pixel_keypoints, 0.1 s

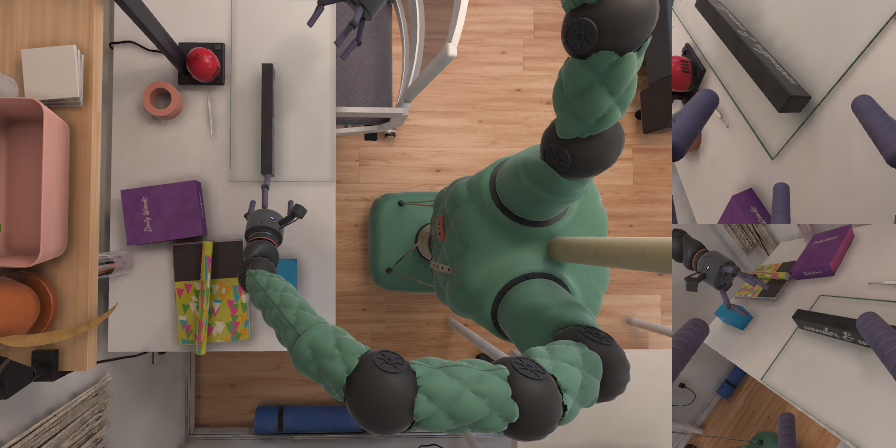R -15 -389 787, -64 74 21, -76 -65 -1, 102. L -159 -73 889, -2 -72 69, 86 34 38, 95. Camera 1761, 2 -3 -100

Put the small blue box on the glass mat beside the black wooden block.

R528159500513258500471203500 L433560499458513498416489498
